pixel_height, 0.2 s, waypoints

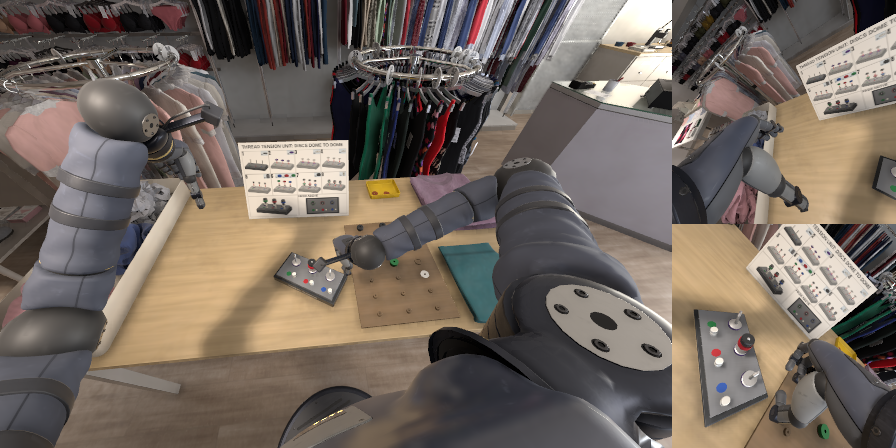R 17 580 369, -1 100 1, -32 -2 95, 19, tips 17 23 106, 17 71 108, 6 43 74, -10 40 66, -21 39 59. L -305 309 391, 0 100 0, 47 0 -88, 96, tips 15 12 123, 21 -106 124, 4 -106 125, -13 -107 122, -28 -104 102. Base. Camera 687, 0 74 67, 100 0 0

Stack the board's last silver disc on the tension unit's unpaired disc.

R356260104499516499501t499500501i500500500m500500500r500500500l500500500 L196186377 B500500500
